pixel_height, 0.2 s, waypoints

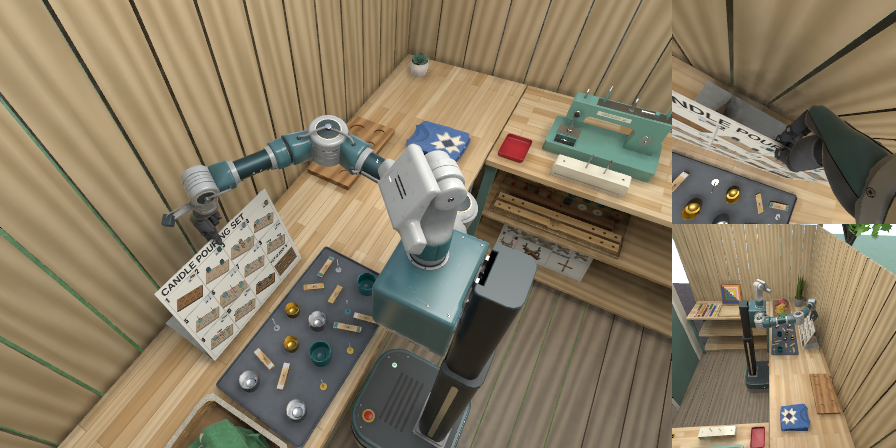R -383 905 654, 29 93 -23, -72 37 58, 0, tips 14 39 124, 25 49 125, 3 52 125, -10 43 56, -22 42 51. Base. Camera 1187, -5 79 61, 100 6 0

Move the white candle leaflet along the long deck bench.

R213240272500500500500t505535482i493481491m502487493r500500500l501499500 B500500500
